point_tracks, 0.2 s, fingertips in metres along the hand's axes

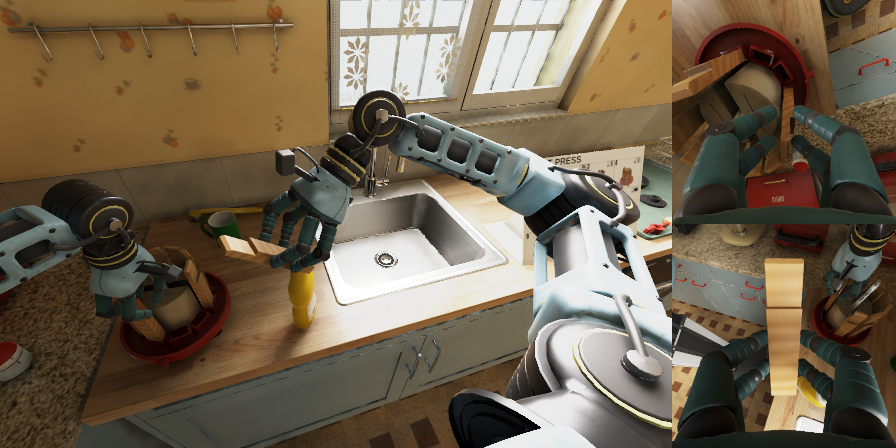R -79 41 384, -59 80 15, -57 -54 63, 25, tips 19 -21 130, 19 21 130, -19 20 130, -19 -21 130. L -355 143 487, -19 72 66, -10 66 -75, 15, tips 19 16 130, 19 -14 130, -19 -16 130, -19 16 130. Base. Head -34 40. Camera 1506, 0 -77 -64
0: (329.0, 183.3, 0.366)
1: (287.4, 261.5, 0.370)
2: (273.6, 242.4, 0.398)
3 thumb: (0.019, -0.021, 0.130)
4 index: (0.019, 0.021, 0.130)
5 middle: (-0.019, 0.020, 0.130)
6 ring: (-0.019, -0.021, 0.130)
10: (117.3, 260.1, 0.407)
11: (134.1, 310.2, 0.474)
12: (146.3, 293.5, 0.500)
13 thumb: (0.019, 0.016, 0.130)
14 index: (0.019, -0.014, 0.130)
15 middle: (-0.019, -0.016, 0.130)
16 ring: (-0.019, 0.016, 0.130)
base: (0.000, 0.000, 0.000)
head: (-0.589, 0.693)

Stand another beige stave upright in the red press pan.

0: (299.8, 202.4, 0.364)
1: (255.8, 276.9, 0.372)
2: (247.9, 263.2, 0.391)
3 thumb: (0.019, 0.000, 0.123)
4 index: (0.019, -0.013, 0.112)
5 middle: (-0.019, -0.014, 0.111)
6 ring: (-0.019, 0.014, 0.111)
10: (106.6, 247.2, 0.388)
11: (126.4, 303.8, 0.452)
12: (141.4, 282.7, 0.484)
13 thumb: (0.019, 0.019, 0.130)
14 index: (0.019, -0.019, 0.131)
15 middle: (-0.019, -0.020, 0.131)
16 ring: (-0.019, 0.021, 0.131)
